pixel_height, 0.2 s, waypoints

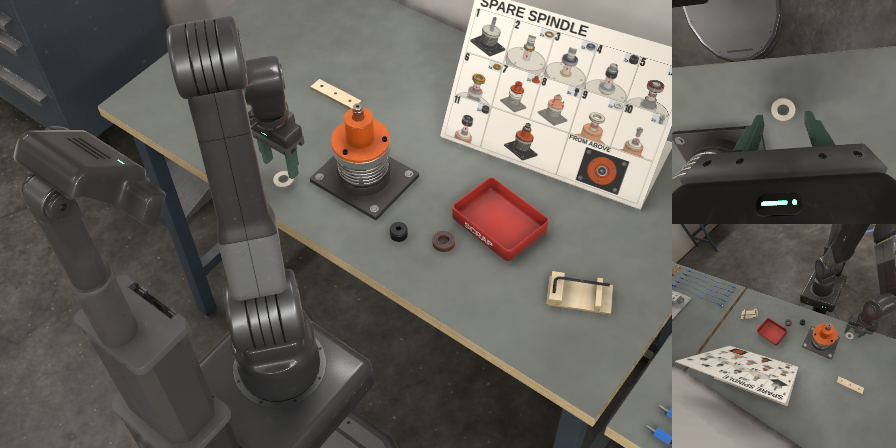R -221 1299 1187, 0 100 0, -77 0 64, 58. Base. Camera 1349, -7 78 62, 100 9 0

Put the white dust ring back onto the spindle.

R281168035 B500500500
